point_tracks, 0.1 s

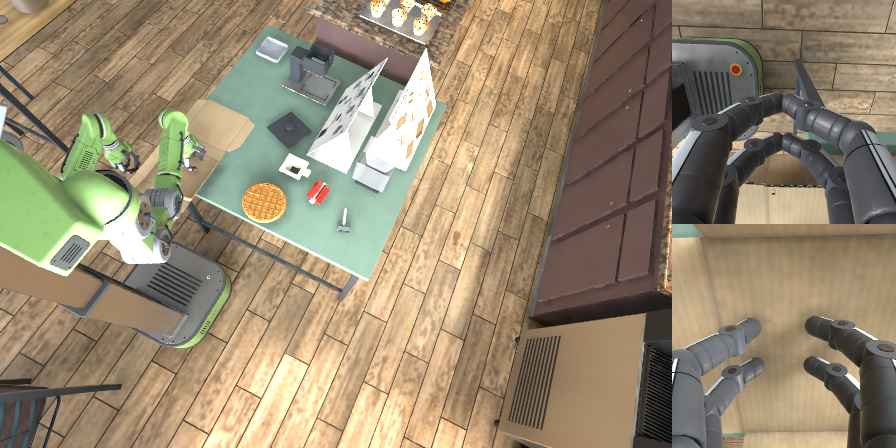R -583 -259 1425, -11 37 92, -42 83 -38, 33, tips 18 -24 147, 18 24 147, -18 24 146, -18 -24 147. L -812 -228 1375, -10 37 92, 42 -82 38, 0, tips 18 3 146, 18 -6 146, -18 -5 146, -18 4 146. Base. Camera 2064, 11 -37 -92
0: (184.0, 142.9, 1.314)
1: (196.3, 155.1, 1.435)
2: (189.0, 164.8, 1.415)
3: (0.018, -0.024, 0.147)
4: (0.018, 0.024, 0.147)
5: (-0.018, 0.024, 0.146)
6: (-0.018, -0.024, 0.147)
10: (115.0, 148.0, 1.264)
11: (131.2, 163.4, 1.379)
12: (127.9, 167.2, 1.371)
13: (0.018, 0.003, 0.146)
14: (0.018, -0.006, 0.146)
15: (-0.018, -0.005, 0.146)
16: (-0.018, 0.004, 0.146)
base: (0.000, 0.000, 0.000)

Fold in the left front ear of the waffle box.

0: (184.3, 143.6, 1.319)
1: (196.6, 155.7, 1.440)
2: (189.2, 165.5, 1.420)
3: (0.018, -0.025, 0.147)
4: (0.018, 0.025, 0.147)
5: (-0.018, 0.025, 0.147)
6: (-0.018, -0.025, 0.147)
10: (115.0, 148.0, 1.264)
11: (131.2, 163.3, 1.378)
12: (127.9, 167.2, 1.371)
13: (0.018, -0.021, 0.129)
14: (0.018, 0.030, 0.121)
15: (-0.018, 0.030, 0.121)
16: (-0.018, -0.032, 0.120)
